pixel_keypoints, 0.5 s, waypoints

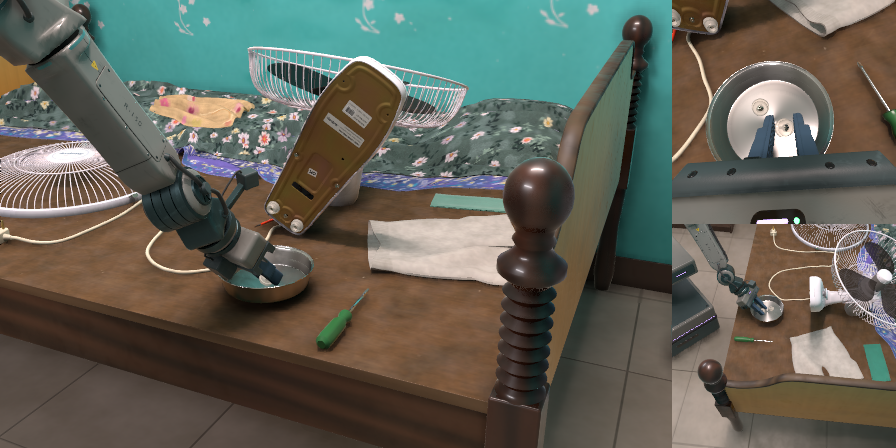R -105 75 1084, 44 48 76, 77 24 -59, 22. Camera 1007, -2 -92 -39

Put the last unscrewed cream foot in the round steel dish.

R386526503422574502439585504
